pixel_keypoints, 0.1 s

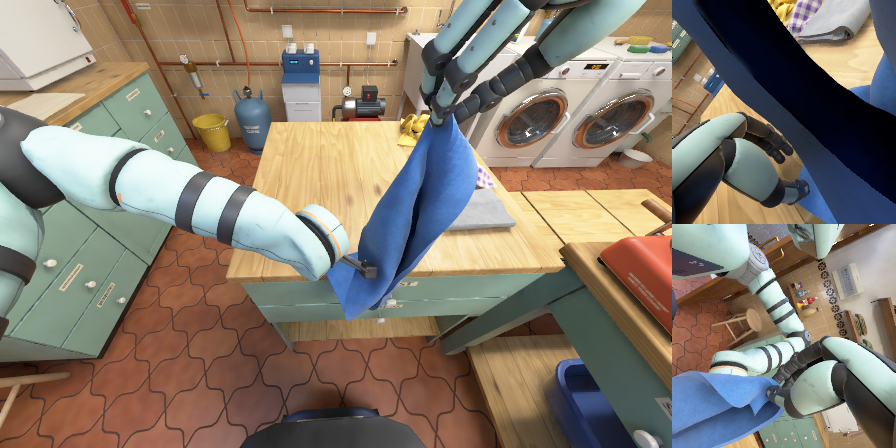R 84 -83 160, -29 37 88, -94 8 -34, 0, tips 16 36 102, 18 51 105, 4 47 104. L -7 62 467, -1 64 77, -13 76 -64, 30, tips 13 -18 104, 18 -60 105, 3 -61 105. Base. Head -3 34. Camera 1239, 1 -64 -77

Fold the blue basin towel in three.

R914045498t499516492i499484493m500496498 L496491512494564506497529513t500501500i500500500m500499500 B500500500 E500501
